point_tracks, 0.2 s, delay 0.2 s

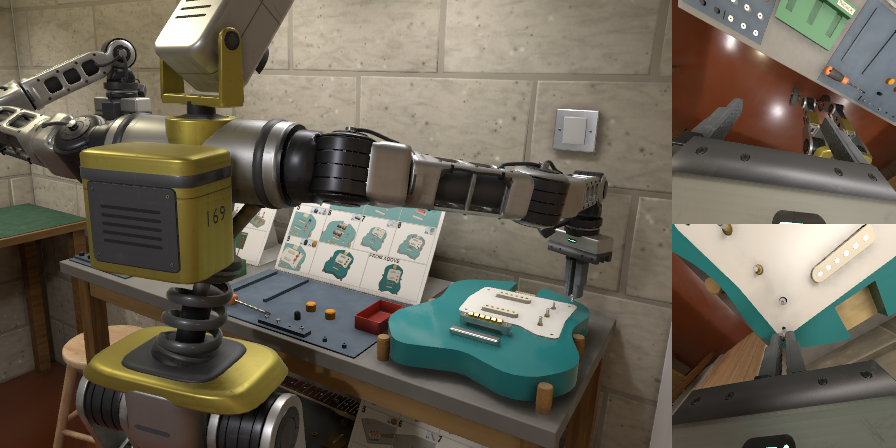R 474 132 1145, -1 97 25, -51 -23 83, 8. L -450 -149 1236, -1 97 26, 93 10 -34, 110. Base. Camera 503, 1 -97 -26
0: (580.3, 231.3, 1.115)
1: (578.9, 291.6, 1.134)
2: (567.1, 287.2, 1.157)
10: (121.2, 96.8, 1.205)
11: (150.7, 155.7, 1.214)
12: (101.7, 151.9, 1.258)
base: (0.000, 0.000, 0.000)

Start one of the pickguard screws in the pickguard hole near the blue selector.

0: (577.8, 237.8, 1.115)
1: (574.8, 297.3, 1.137)
2: (566.1, 293.9, 1.154)
10: (121.2, 96.7, 1.205)
11: (150.7, 155.7, 1.214)
12: (101.7, 151.9, 1.258)
